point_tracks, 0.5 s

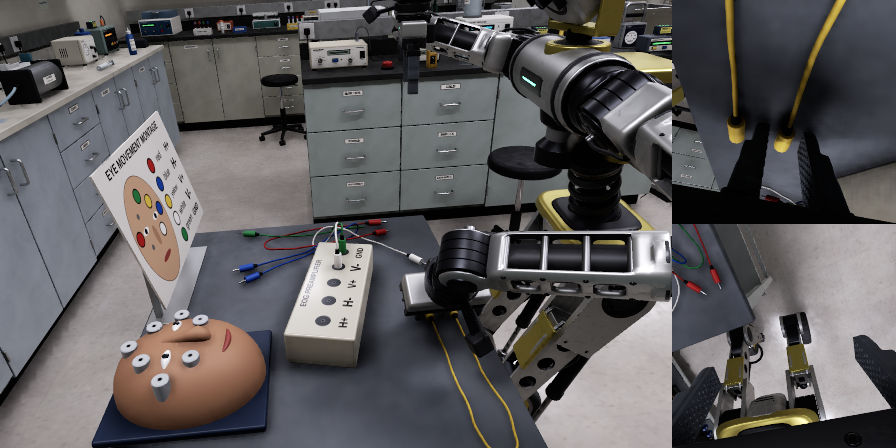R 157 -300 978, 5 88 47, 6 -48 88, 110. L 147 136 725, -2 45 89, -99 9 -7, 25. Base. Camera 487, -5 -88 -48
0: (411.0, 18.9, 0.921)
1: (412.1, 87.5, 0.921)
2: (406.8, 74.7, 1.035)
10: (446.8, 284.7, 0.617)
11: (414.7, 311.6, 0.723)
12: (443.0, 308.5, 0.726)
base: (0.000, 0.000, 0.000)

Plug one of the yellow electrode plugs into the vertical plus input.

10: (446.9, 285.4, 0.618)
11: (422.6, 311.2, 0.724)
12: (435.2, 309.8, 0.726)
